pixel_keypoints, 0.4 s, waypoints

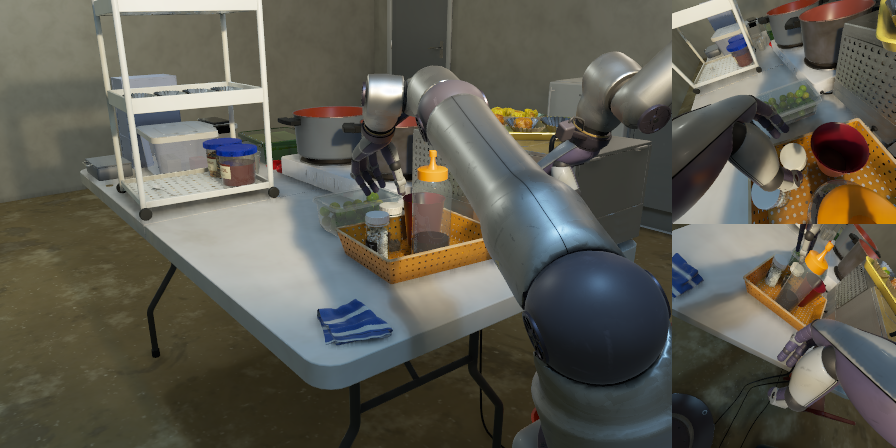R 369 3 975, 12 98 14, -44 -7 90, 44, tips 16 21 137, 25 81 138, 5 81 137, -15 82 134. L 115 -81 1252, 36 84 41, 53 17 -83, 63, tips 16 -12 137, 26 -91 138, 6 -92 138, -16 -92 134. Camera 481, -3 -95 -32

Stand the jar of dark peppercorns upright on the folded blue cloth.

R711396500732504498701500502t500500500i500500500m500500500r500500500 L534407518565483516540474519t500500500i500500500m500500500r500500500
